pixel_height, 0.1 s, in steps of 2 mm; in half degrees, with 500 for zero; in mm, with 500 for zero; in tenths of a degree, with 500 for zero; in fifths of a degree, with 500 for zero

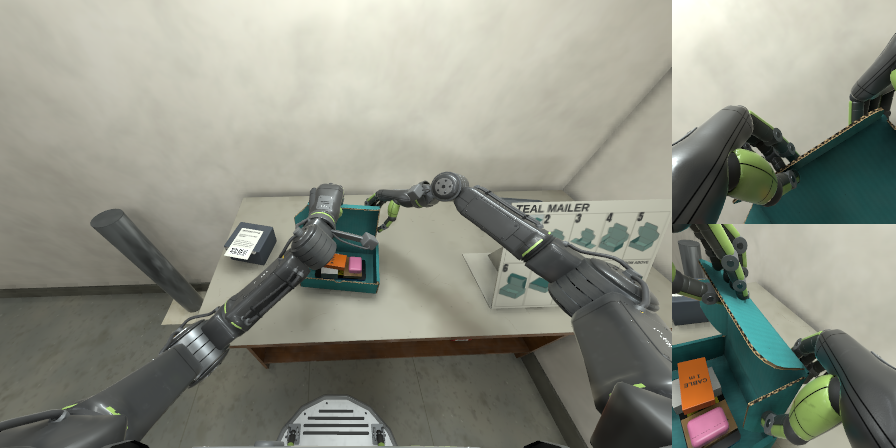R 110 472 467, -41 90 -15, -57 -12 81, 48, tips 17 16 124, 21 79 125, 4 79 125, -13 79 121, -28 81 110. L 1 403 460, 9 75 66, -9 66 -74, 2, tips 16 -36 124, 25 -53 126, 5 -53 124, -12 -52 122, -27 -51 110. Base. Head 0 46. Camera 1449, 0 72 69, 100 0 0

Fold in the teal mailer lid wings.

R373220488500500500497t501503500i500500499 L332204523498502500518t501512499i502485499m500487501r500481501l500484500 B500500500 E501500
